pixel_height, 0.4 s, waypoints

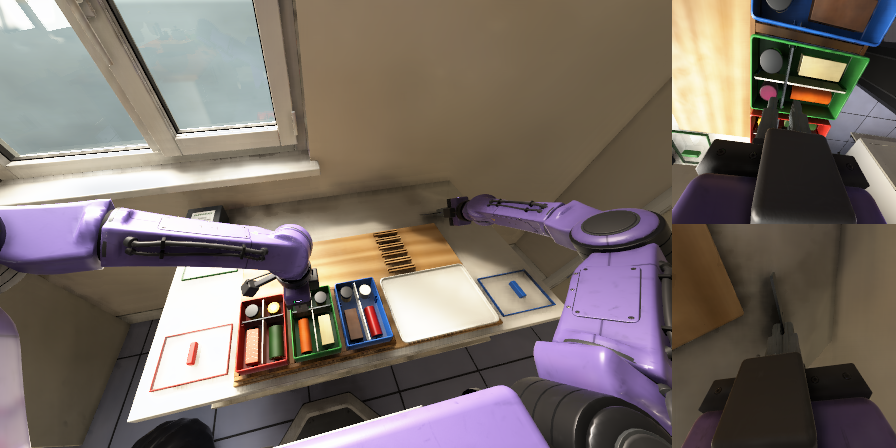R 411 604 628, -14 71 69, -14 -71 69, 4. L -83 523 233, 0 100 0, 20 0 -98, 20. Base. Camera 636, 0 73 68, 100 0 0

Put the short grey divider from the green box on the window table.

R444211046500500500517 L303307076500498500500 B500500500
